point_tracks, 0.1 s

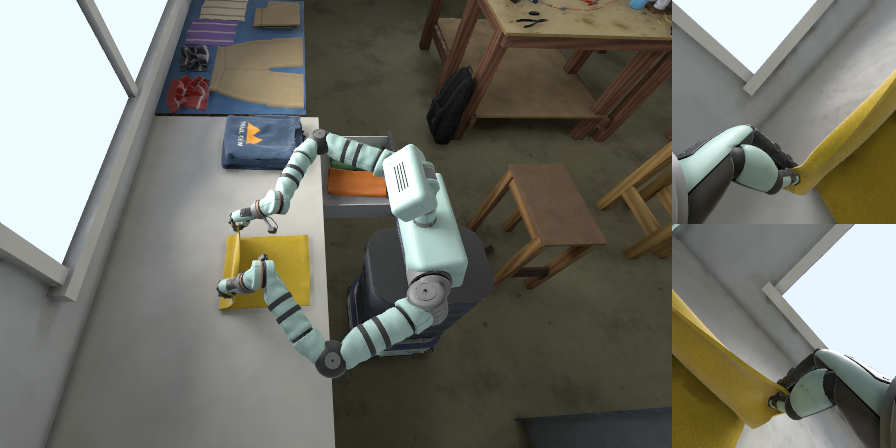R -349 15 1179, -41 51 76, -91 -16 -39, 0, tips 13 32 104, 17 40 105, 3 39 106. L -331 217 1053, -20 53 82, 98 4 21, 0, tips 13 -32 105, 19 -42 106, 3 -39 105. Base. Camera 1932, 6 -53 -85
0: (242.3, 208.8, 1.089)
1: (238.2, 227.7, 1.183)
2: (232.3, 226.8, 1.175)
3: (0.013, 0.032, 0.104)
4: (0.017, 0.040, 0.105)
5: (0.003, 0.039, 0.106)
10: (226.6, 277.1, 0.954)
11: (232.4, 292.5, 1.055)
12: (225.7, 292.4, 1.051)
13: (0.013, -0.032, 0.105)
14: (0.019, -0.042, 0.106)
15: (0.003, -0.039, 0.105)
base: (0.000, 0.000, 0.000)

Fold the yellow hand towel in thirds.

0: (249.0, 210.6, 1.100)
1: (244.1, 229.1, 1.194)
2: (238.4, 228.3, 1.186)
3: (0.017, 0.067, 0.084)
4: (0.015, 0.017, 0.091)
5: (0.005, 0.026, 0.097)
10: (231.8, 278.2, 0.966)
11: (239.2, 293.2, 1.068)
12: (232.6, 293.4, 1.064)
13: (0.018, -0.068, 0.084)
14: (0.015, -0.016, 0.091)
15: (0.005, -0.028, 0.098)
